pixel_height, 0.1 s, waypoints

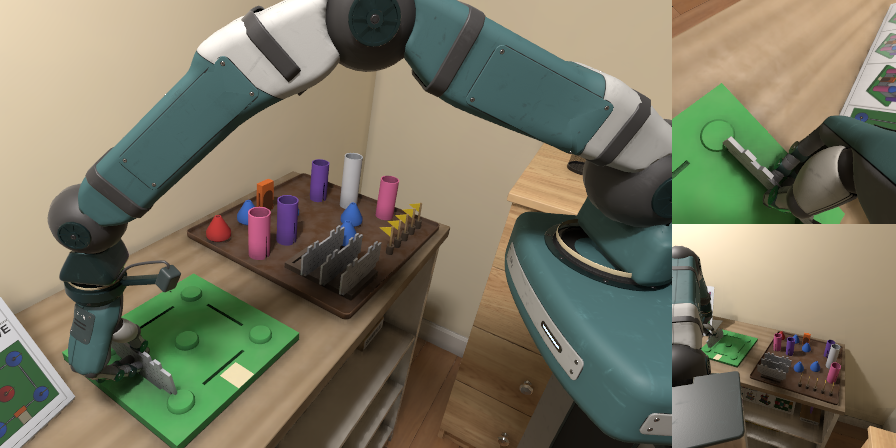R -233 504 447, 23 82 52, -45 56 -69, 4, tips 15 36 125, 21 55 126, 4 55 126. Base. Camera 557, 4 51 86, 100 -9 0

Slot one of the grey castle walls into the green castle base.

R137356052500500499498t500500500 B500500500
